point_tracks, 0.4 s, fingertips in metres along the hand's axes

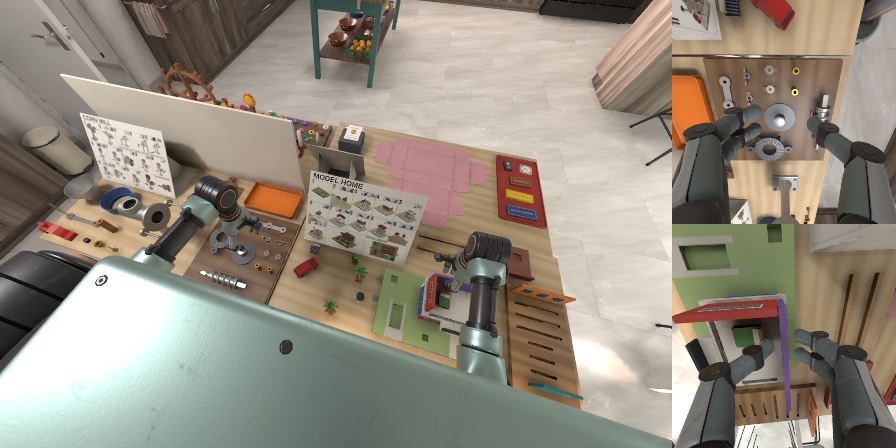R 356 165 746, 6 46 88, 29 -85 43, 21, tips 0 -20 145, 12 18 147, -12 18 147. L -284 47 769, 0 51 86, -34 81 -48, 50, tips 0 34 145, 12 -33 147, -12 -33 147. Base. Camera 888, 0 -51 -86
0: (464.9, 263.8, 0.640)
1: (448.0, 282.0, 0.737)
2: (449.2, 269.6, 0.755)
3 thumb: (0.000, -0.020, 0.145)
4 index: (0.012, 0.018, 0.147)
5 middle: (-0.012, 0.018, 0.147)
10: (233.4, 217.9, 0.666)
11: (241.2, 247.1, 0.752)
12: (252.5, 228.8, 0.786)
13 thumb: (0.000, 0.034, 0.145)
14 index: (0.012, -0.033, 0.147)
15 middle: (-0.012, -0.033, 0.147)
base: (0.000, 0.000, 0.000)

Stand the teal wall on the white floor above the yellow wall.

0: (494.7, 281.5, 0.595)
1: (472.4, 298.7, 0.692)
2: (473.0, 284.7, 0.710)
4 index: (0.012, 0.019, 0.147)
5 middle: (-0.012, 0.019, 0.147)
10: (233.3, 217.9, 0.666)
11: (241.1, 247.1, 0.752)
12: (252.4, 228.7, 0.786)
13 thumb: (0.000, 0.035, 0.145)
